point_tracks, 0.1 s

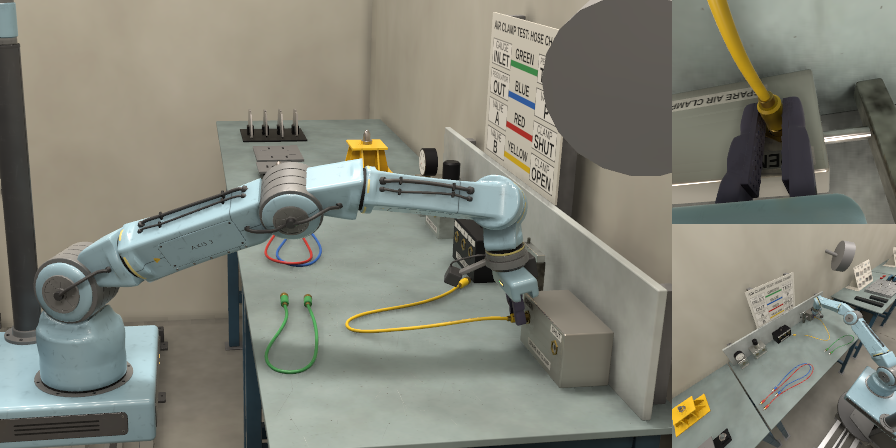R 298 147 1564, 21 93 31, -15 -28 95, 13. Base. Camera 1519, 2 -95 -30
0: (503.6, 245.2, 1.527)
1: (518.5, 315.7, 1.549)
2: (511.8, 308.1, 1.580)
base: (0.000, 0.000, 0.000)

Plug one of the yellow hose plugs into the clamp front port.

0: (502.9, 244.9, 1.528)
1: (519.1, 316.8, 1.544)
2: (509.7, 306.3, 1.588)
